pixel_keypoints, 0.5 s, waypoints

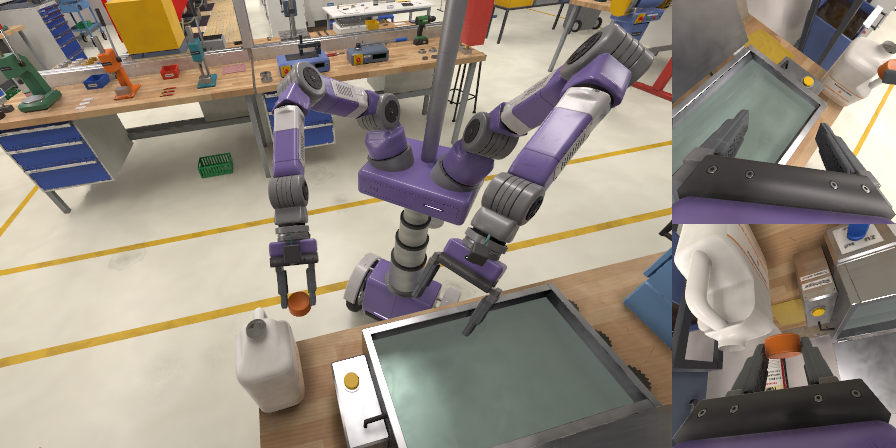R -76 156 620, 10 99 -5, 99 -10 3, 47. L 195 154 549, -41 87 27, -68 -48 55, 94. Camera 826, -6 -71 -70

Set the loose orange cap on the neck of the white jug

R408538444402633441431625446 L640541500
